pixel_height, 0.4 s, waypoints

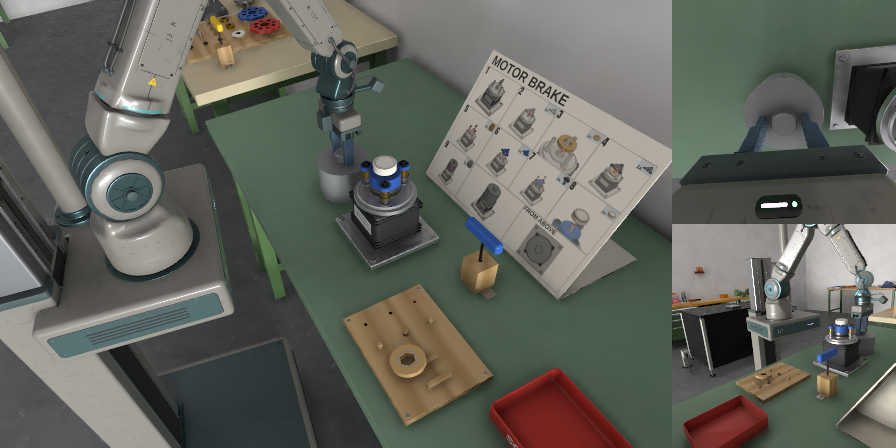R -37 642 880, 0 100 0, 43 0 -90, 49. Base. Camera 737, -6 70 72, 100 8 0

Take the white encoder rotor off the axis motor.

R341149105500500500501 B500500500
